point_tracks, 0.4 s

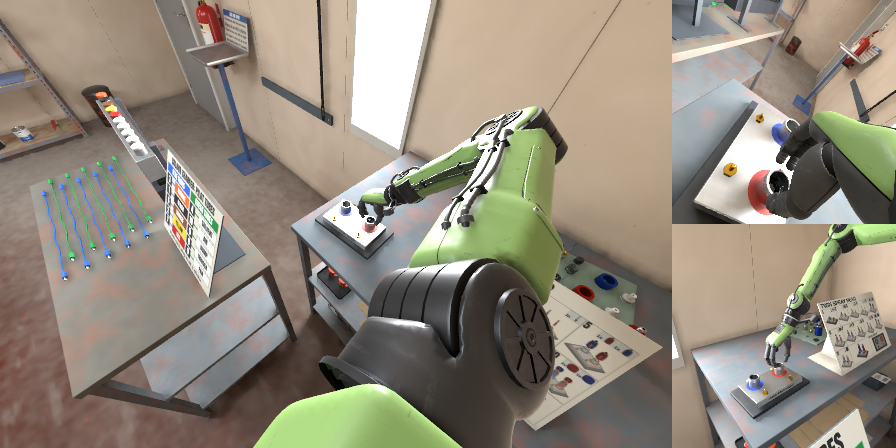R 114 -21 864, 0 64 76, -67 -57 48, 37, tips 15 21 125, 24 72 125, 6 73 125, -10 41 64. Base. Head -52 50. Camera 1573, 0 -64 -77
0: (373.6, 189.8, 0.772)
1: (375.9, 221.5, 0.850)
2: (363.4, 212.0, 0.877)
3: (0.015, 0.021, 0.125)
4: (0.024, 0.072, 0.125)
5: (0.006, 0.073, 0.125)
6: (-0.010, 0.041, 0.064)
base: (0.000, 0.000, 0.000)
head: (-0.909, 0.873)

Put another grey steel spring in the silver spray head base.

0: (374.1, 185.8, 0.762)
1: (376.5, 218.3, 0.840)
2: (363.6, 208.8, 0.867)
6: (-0.010, 0.040, 0.065)
